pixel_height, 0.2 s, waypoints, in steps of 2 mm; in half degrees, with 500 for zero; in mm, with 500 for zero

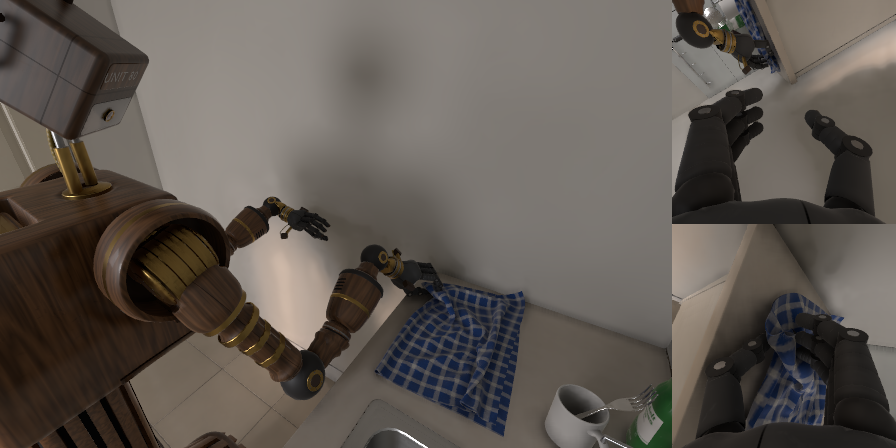R 273 623 794, 76 60 23, 63 -78 -6, 26, tips 0 -22 145, 23 22 146, 0 21 146, -23 21 146. L -58 562 1033, 84 28 -46, 4 82 57, 49, tips 0 34 145, 23 -33 147, 0 -32 147, -23 -33 147. Camera 1569, -1 45 89, 100 2 0

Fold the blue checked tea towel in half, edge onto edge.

R427286472500500500492t500504500i500497500m500495500r500495500 L322232504500500500501t500500500i500500500m500500500r500500500
